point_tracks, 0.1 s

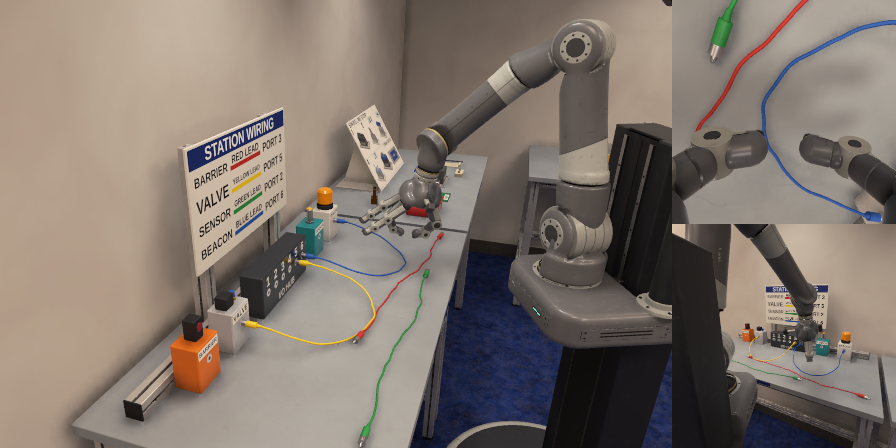R 198 31 1470, -20 85 48, -98 -14 -16, 22, tips 0 -24 158, 30 123 158, 0 21 160, -30 124 157. Base. Camera 699, 1 -92 -39
0: (418.4, 196.1, 1.412)
1: (413.5, 235.1, 1.473)
2: (399.1, 233.0, 1.467)
3: (0.000, -0.024, 0.158)
4: (0.030, 0.123, 0.158)
5: (0.000, 0.021, 0.160)
6: (-0.030, 0.124, 0.157)
base: (0.000, 0.000, 0.000)

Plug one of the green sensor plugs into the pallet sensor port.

0: (424.6, 203.0, 1.381)
1: (424.7, 242.9, 1.439)
2: (409.3, 240.6, 1.443)
3: (0.000, -0.023, 0.157)
4: (0.030, 0.126, 0.156)
5: (0.000, 0.022, 0.160)
